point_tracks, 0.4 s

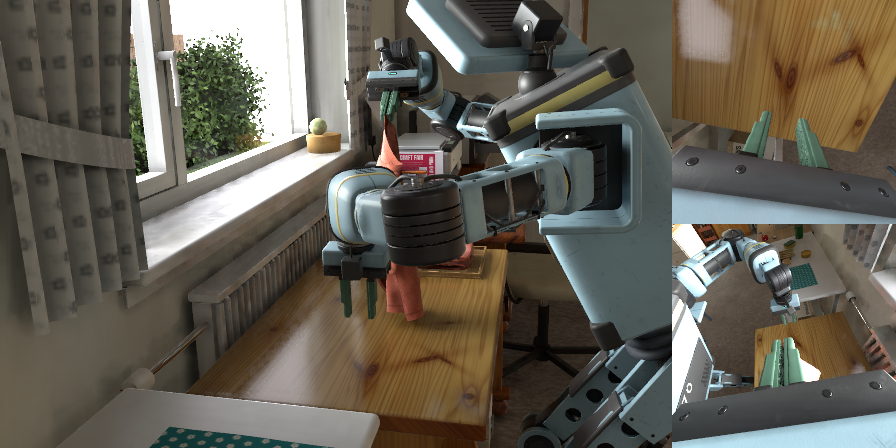R 106 -227 1395, -19 74 -64, -96 -2 26, 3. L 42 153 1199, 6 94 33, 96 3 -28, 32. Base. Camera 586, -5 -97 -25
0: (394.0, 78.0, 1.472)
1: (391.6, 113.0, 1.392)
2: (380.6, 113.3, 1.398)
10: (355.3, 246.1, 1.160)
11: (373.3, 310.2, 1.191)
12: (344.6, 308.1, 1.206)
base: (0.000, 0.000, 0.000)

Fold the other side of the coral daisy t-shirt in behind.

0: (392.5, 53.8, 1.467)
1: (389.3, 84.3, 1.382)
2: (378.7, 84.6, 1.388)
10: (357.4, 241.6, 1.175)
11: (378.3, 306.7, 1.198)
12: (342.8, 304.5, 1.217)
